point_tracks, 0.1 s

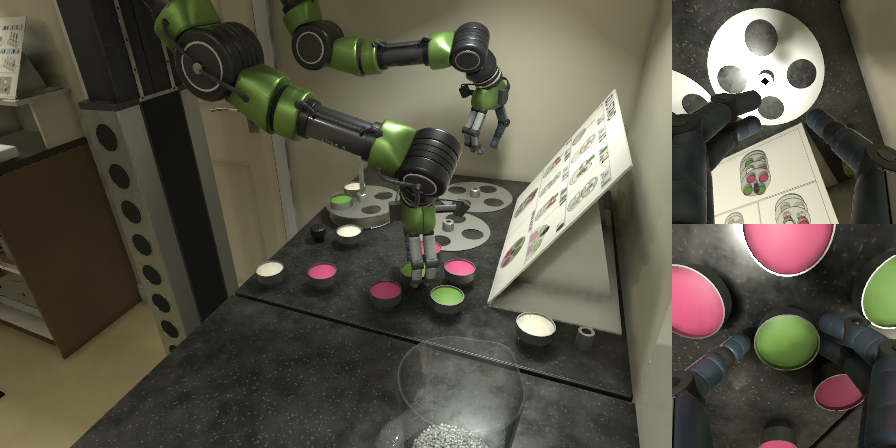R 143 77 795, 8 88 48, 7 47 -88, 56, tips 0 -37 146, 12 36 146, -12 36 147. L 353 -188 1054, 7 88 48, 87 -29 40, 37, tips 0 27 145, 12 -27 146, -12 -27 146. Base. Camera 1353, -7 -88 -48
0: (415.8, 206.0, 0.738)
1: (410.5, 254.9, 0.828)
2: (420.5, 278.7, 0.761)
3: (0.000, -0.037, 0.146)
4: (0.012, 0.036, 0.146)
5: (-0.012, 0.036, 0.147)
10: (489.4, 91.8, 0.996)
11: (493.6, 140.9, 1.065)
12: (475.7, 146.1, 1.042)
13: (0.000, 0.027, 0.145)
14: (0.012, -0.027, 0.146)
15: (-0.012, -0.027, 0.146)
base: (0.000, 0.000, 0.000)

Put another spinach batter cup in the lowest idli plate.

0: (415.8, 205.9, 0.738)
1: (411.0, 256.1, 0.824)
2: (419.8, 277.1, 0.765)
3: (0.000, -0.032, 0.146)
4: (0.012, 0.031, 0.146)
5: (-0.012, 0.031, 0.147)
10: (489.5, 91.8, 0.996)
11: (493.5, 140.9, 1.065)
12: (475.8, 146.1, 1.042)
13: (0.000, 0.028, 0.146)
14: (0.012, -0.026, 0.146)
15: (-0.012, -0.026, 0.146)
